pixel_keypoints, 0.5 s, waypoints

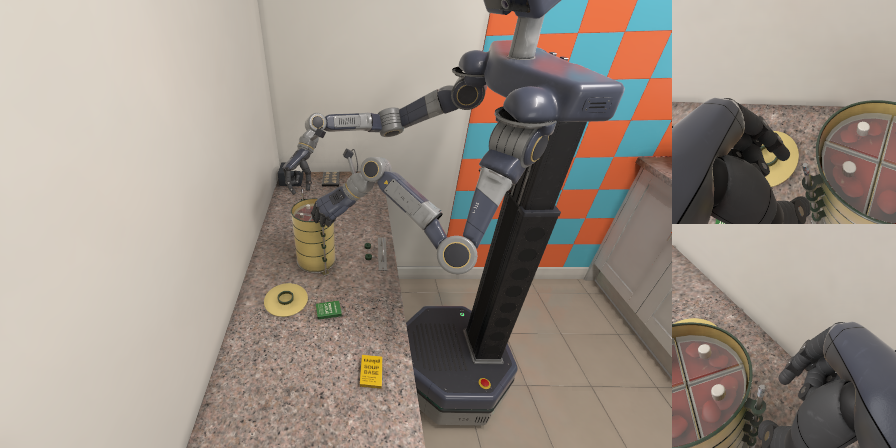R -124 -122 1244, 21 95 21, -90 28 -34, 23, tips 15 21 124, 15 73 125, 7 44 75, -10 40 66, -21 39 60. L -34 -20 1090, -16 51 84, 90 -28 34, 22, tips 15 -21 125, 15 -73 126, 6 -43 75, -10 -40 66, -22 -39 60. Base. Camera 872, -3 -81 -58

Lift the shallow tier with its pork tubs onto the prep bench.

R458411506470458506462463509t500502501i500499501m500500500r500500500l500500500 L492465525491495521482500524t500499500i500501500m500499500r500499500l500500500 B500500500
